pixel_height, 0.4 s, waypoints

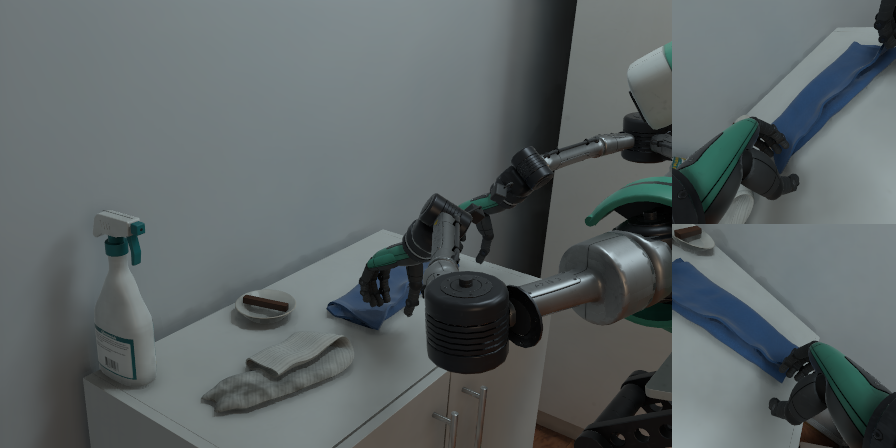R 273 642 1432, -1 100 -1, -82 0 57, 41, tips 15 19 124, 21 75 125, 4 75 125, -12 75 121, -28 77 109. L 118 641 1218, 1 100 1, 69 0 -73, 41, tips 15 -19 125, 21 -74 126, 4 -75 125, -12 -75 121, -27 -77 110. Camera 693, 1 38 93, 100 -2 0

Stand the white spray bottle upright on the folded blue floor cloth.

R478235089500500500501t500500500i500500500m500500500r500500500l500500500 L398285089500501500501t500500500i500500500m500500499r500500500l500500500
